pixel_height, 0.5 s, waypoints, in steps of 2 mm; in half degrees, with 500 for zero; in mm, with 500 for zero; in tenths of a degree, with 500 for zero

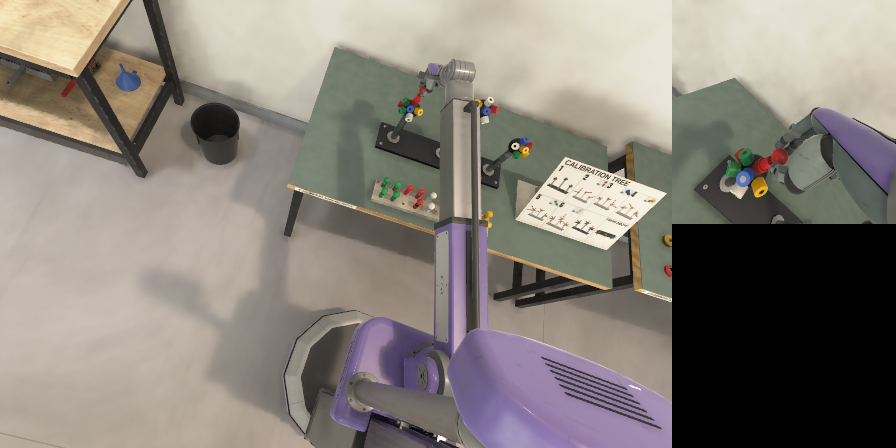R 487 925 834, -1 100 -1, 12 1 99, 18, tips 15 32 122, 24 66 123, 6 65 123, -8 29 64, -17 31 56. Base. Camera 1960, 19 92 34, 98 -20 0

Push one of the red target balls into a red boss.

R423088518498500501508t500494500i500506500m500506499r500500501l500500500
